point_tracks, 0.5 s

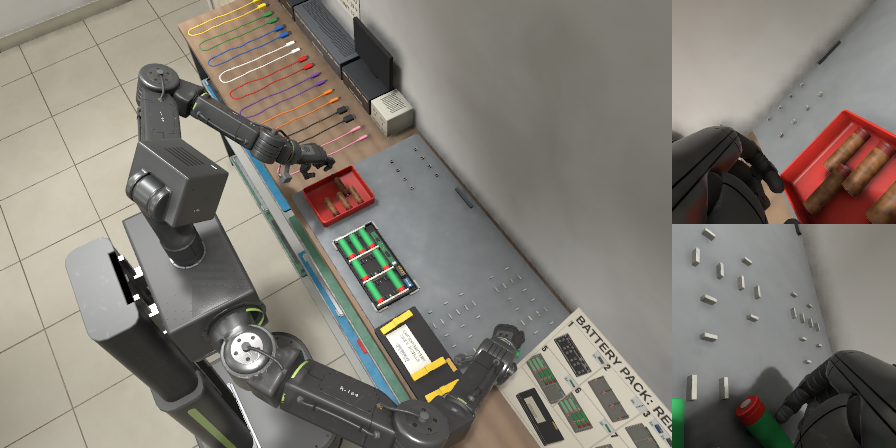R 391 289 1370, 35 56 75, 29 -83 48, 14, tips 13 21 104, 13 58 105, 5 37 62, -8 34 56, -18 33 50. L -43 -134 1577, 17 48 86, -91 42 -6, 13, tips 14 -21 90, 14 -57 92, 5 -36 62, -9 -34 55, -18 -32 50. Base. Camera 1370, -7 -52 -85
0: (497.1, 326.2, 1.280)
1: (503.2, 355.2, 1.362)
2: (505.5, 341.5, 1.378)
3: (0.013, 0.021, 0.104)
4: (0.013, 0.058, 0.105)
5: (0.005, 0.037, 0.062)
6: (-0.008, 0.034, 0.056)
7: (-0.018, 0.033, 0.050)
10: (309.6, 145.8, 1.473)
11: (313.3, 175.1, 1.576)
12: (324.4, 170.0, 1.577)
13: (0.014, -0.021, 0.090)
14: (0.014, -0.057, 0.092)
15: (0.005, -0.036, 0.062)
16: (-0.009, -0.034, 0.055)
17: (-0.018, -0.032, 0.050)
base: (0.000, 0.000, 0.000)

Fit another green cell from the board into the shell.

0: (496.8, 326.5, 1.282)
1: (503.3, 354.1, 1.366)
2: (505.1, 343.1, 1.379)
3: (0.012, 0.026, 0.104)
4: (0.013, 0.054, 0.105)
5: (0.005, 0.037, 0.063)
6: (-0.008, 0.034, 0.055)
10: (309.6, 145.8, 1.473)
11: (313.3, 175.1, 1.575)
12: (324.3, 170.1, 1.577)
13: (0.014, -0.022, 0.090)
